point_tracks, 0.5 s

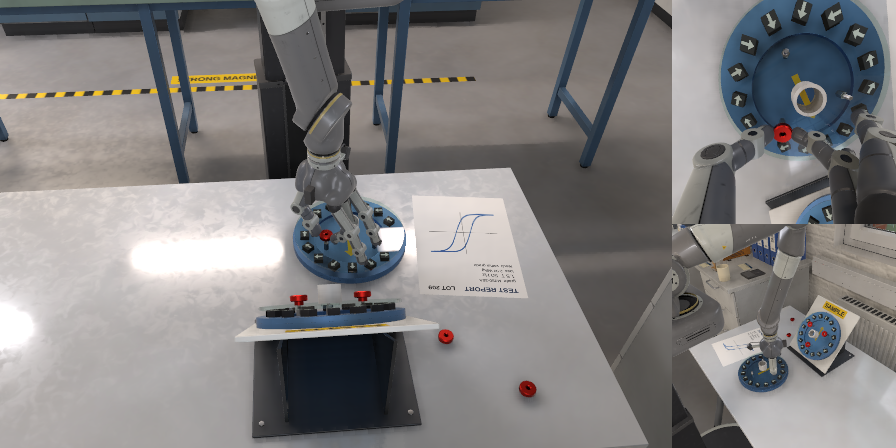R -19 15 1149, 1 74 67, 88 30 -35, 22, tips 0 -25 175, 30 96 176, 0 19 178, -30 94 177. Base. Camera 1600, 1 -73 -69
0: (324.0, 183.9, 1.069)
1: (316.6, 227.5, 1.157)
2: (334.7, 233.8, 1.142)
3: (0.000, -0.025, 0.175)
4: (0.030, 0.096, 0.176)
5: (0.000, 0.019, 0.178)
6: (-0.030, 0.094, 0.177)
base: (0.000, 0.000, 0.000)

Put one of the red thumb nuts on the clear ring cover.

0: (324.8, 184.9, 1.071)
1: (320.6, 229.4, 1.157)
2: (332.1, 233.5, 1.147)
3: (0.000, -0.019, 0.174)
5: (0.000, 0.010, 0.174)
